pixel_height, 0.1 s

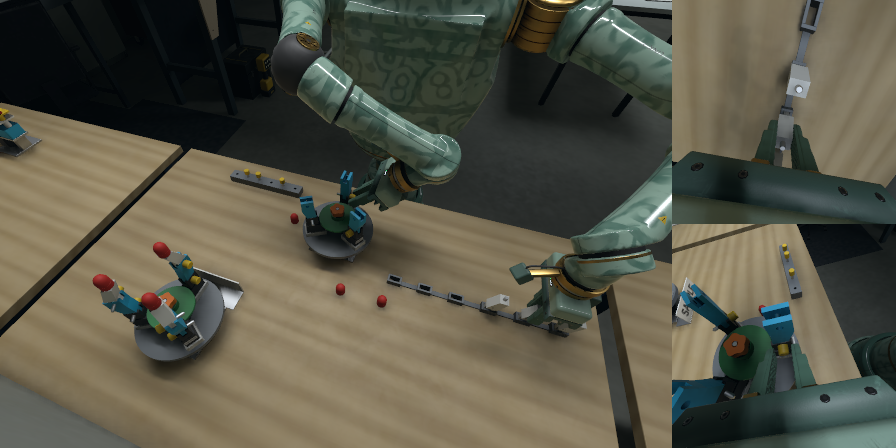R 38 518 485, -66 71 24, 34 0 94, 22. L 367 569 231, 0 100 0, 34 0 94, 19. Base. Camera 615, -1 79 62, 100 2 0

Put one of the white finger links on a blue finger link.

R361195106500500500499 L538308063500500500481 B500500500
